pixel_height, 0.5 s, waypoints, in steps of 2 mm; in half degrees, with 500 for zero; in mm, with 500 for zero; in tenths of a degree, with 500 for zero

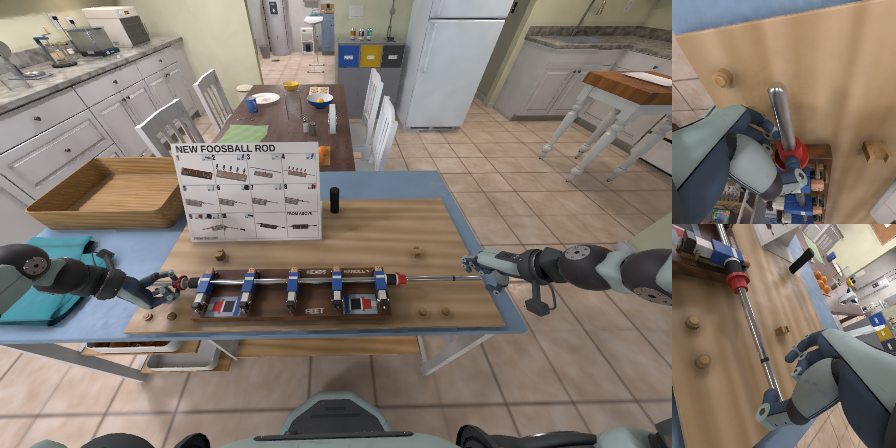R 333 477 261, 0 100 -1, -52 1 85, 24, tips 14 14 91, 14 65 92, 5 36 62, -8 34 55. L -401 529 281, 77 30 56, -1 -88 48, 11, tips 15 -23 90, 14 -56 91, 6 -38 53, -8 -36 47. Base. Camera 1410, 0 73 68, 100 0 0

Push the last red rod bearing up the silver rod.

R476279466500500500499t500500500m500500500r500500499 L187282441500500500489t501493497i501508497m500500500r500499499 B500499500
